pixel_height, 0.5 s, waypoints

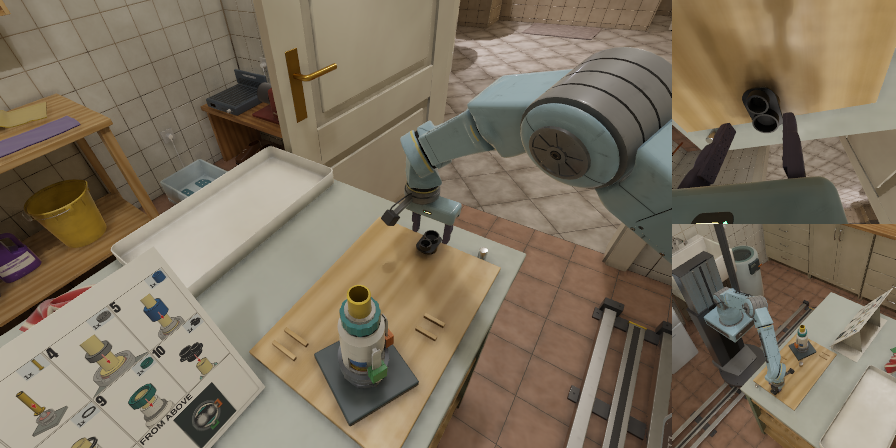R 133 539 558, 0 100 0, -79 0 61, 58. Camera 603, -6 68 73, 100 9 0

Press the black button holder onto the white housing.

R417232045
